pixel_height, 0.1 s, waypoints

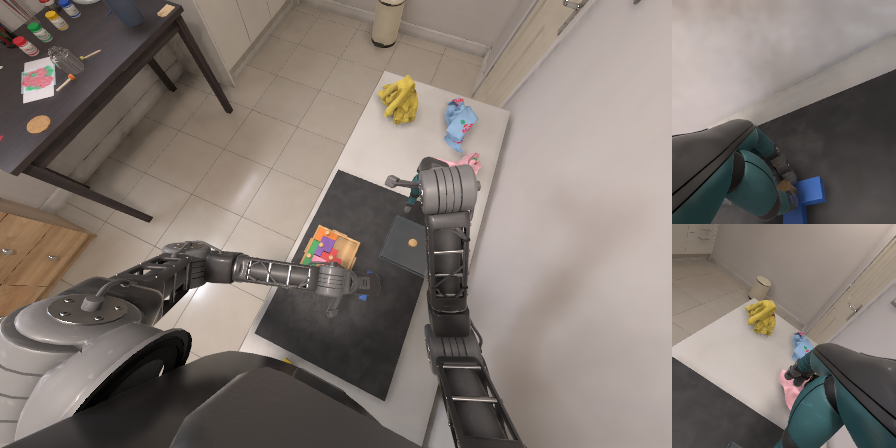R 201 513 260, 0 100 0, 41 0 91, 96, tips 15 -12 123, 21 106 124, 4 106 125, -13 107 122. L 99 783 25, 5 100 1, -100 5 1, 7, tips 15 -36 125, 24 -58 126, 7 -58 126, -10 -41 61. Camera 824, 0 95 31, 100 0 0

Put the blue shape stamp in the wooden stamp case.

R414188311 L365287056499500500493t501494499i500501500m500502499r500500500
